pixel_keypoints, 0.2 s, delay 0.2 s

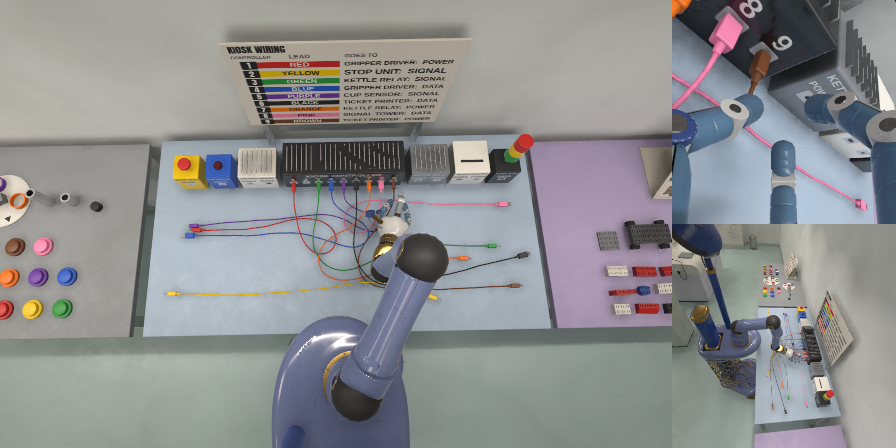R 192 -66 1236, 25 -74 62, 90 -6 -43, 32, tips 0 -24 147, 21 12 147, -21 12 147. Base. Camera 1264, 0 -26 -97

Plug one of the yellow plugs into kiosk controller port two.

R548533482560496485575504480t500500499i500500500m500500500 B500500500
